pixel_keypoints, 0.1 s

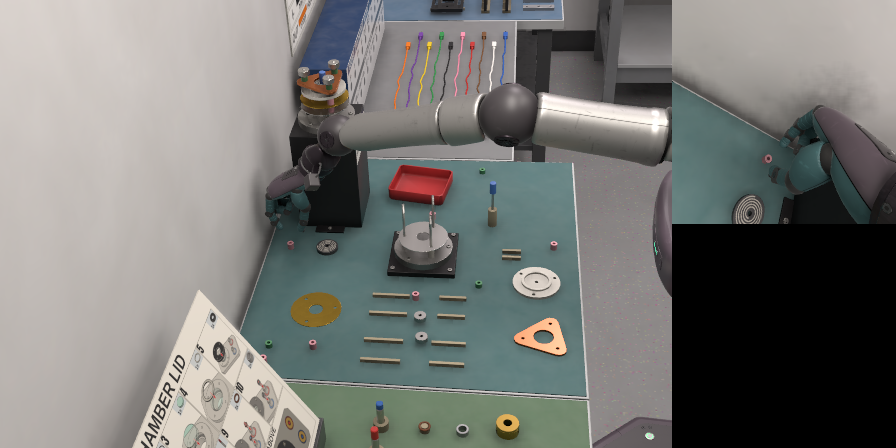R -92 2 1883, 9 80 60, -97 -7 24, 16, tips 15 25 125, 16 68 125, 6 43 74, -10 40 66, -21 39 60. Base. Camera 1180, -8 -80 -60

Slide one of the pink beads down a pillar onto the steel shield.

R445434506462508506443506506t500500500i500500500m500500500r500499500l500500500 B500500500
